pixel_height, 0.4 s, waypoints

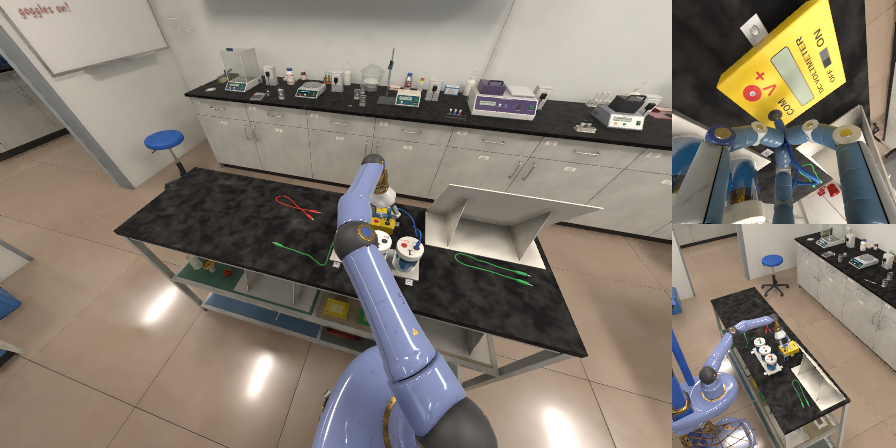R 208 624 623, 36 93 4, 92 -37 16, 5, tips 0 -9 131, 10 5 133, -10 5 133. Base. Head 15 47. Camera 705, 0 73 68, 100 0 0

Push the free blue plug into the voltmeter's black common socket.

R388216076500500500495t500505497i490495492m510496492 B500500500 E500500
